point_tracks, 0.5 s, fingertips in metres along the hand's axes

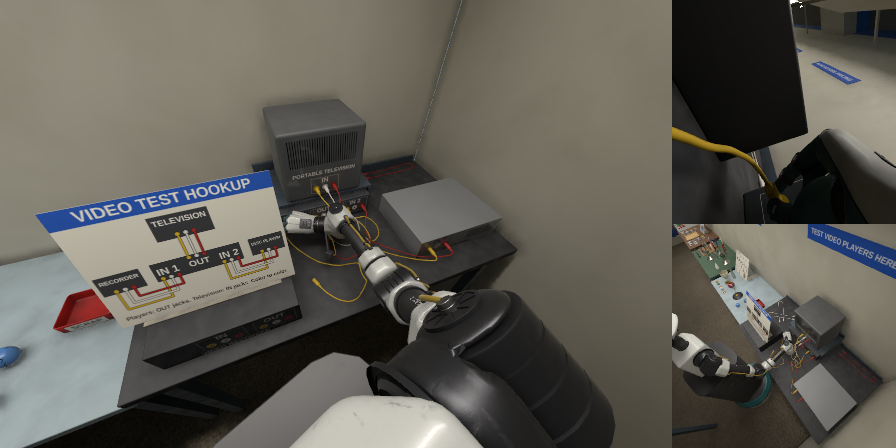R -192 18 835, -65 6 76, -76 -14 -64, 0, tips 16 36 124, 18 57 126, 7 45 63, -10 43 56, -22 42 51. Base. Head -38 45. Camera 669, 1 -69 -73
0: (300.9, 226.2, 0.745)
1: (286.0, 228.2, 0.842)
2: (281.1, 227.6, 0.829)
3 thumb: (0.016, 0.036, 0.124)
4 index: (0.018, 0.057, 0.126)
5 middle: (0.007, 0.045, 0.063)
6 ring: (-0.010, 0.043, 0.056)
7 little: (-0.022, 0.042, 0.051)
base: (0.000, 0.000, 0.000)
head: (-0.667, 0.790)

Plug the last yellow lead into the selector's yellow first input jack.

0: (300.4, 224.7, 0.747)
1: (285.7, 226.9, 0.844)
2: (280.8, 226.2, 0.831)
3 thumb: (0.017, 0.051, 0.119)
4 index: (0.019, 0.042, 0.120)
6 ring: (-0.010, 0.043, 0.057)
